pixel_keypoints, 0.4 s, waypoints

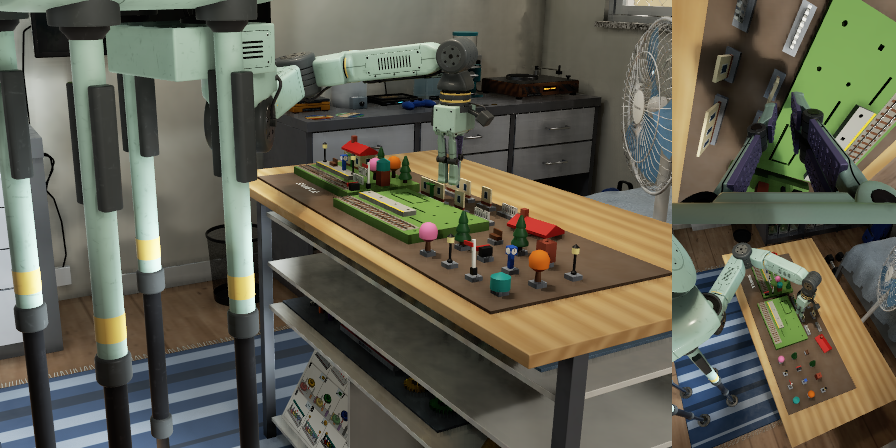R 243 -104 1685, 0 96 28, -63 22 -74, 16. Base. Camera 478, 0 -96 -29

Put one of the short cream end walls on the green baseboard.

R624348504629431501616433507 B500499500
